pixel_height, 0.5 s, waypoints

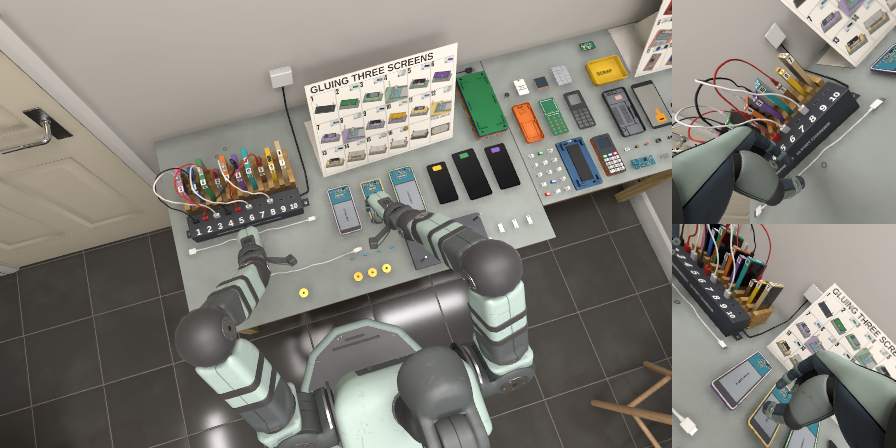R 117 1109 329, -13 99 -5, -39 0 92, 11, tips 12 22 104, 13 55 105, 5 37 62, -8 34 56. L -180 1139 257, 0 100 5, 38 4 -92, 9, tips 13 -24 104, 13 -54 105, 5 -37 62, -8 -34 55. Base. Camera 1253, 2 96 26, 100 -2 0

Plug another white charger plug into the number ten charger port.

R372215143500503500500t500500500i500500500m500500500r500500500 L255244109493512503501t500500500i500500500m500500500r500500499 B500500500
